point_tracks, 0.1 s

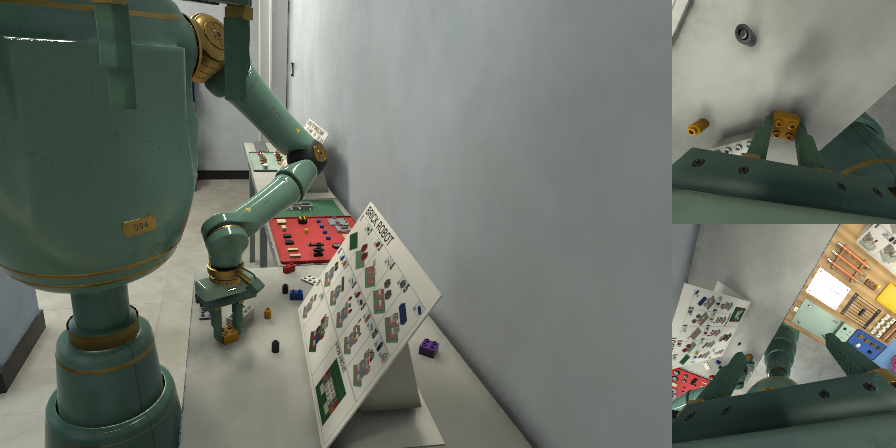R -131 -117 414, -6 94 34, -55 26 -79, 110. L -222 218 970, -6 94 34, -78 17 -60, 31. Base. Camera 567, 6 -94 -34
0: (176.9, -69.1, 0.373)
1: (238.1, 86.9, 0.466)
2: (116.0, 91.8, 0.363)
10: (224.9, 277.1, 0.929)
11: (214.7, 333.8, 0.955)
12: (237.5, 326.1, 0.985)
base: (0.000, 0.000, 0.000)

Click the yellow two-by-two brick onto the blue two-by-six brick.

10: (224.9, 275.3, 0.927)
11: (217.0, 331.3, 0.957)
12: (235.3, 325.3, 0.981)
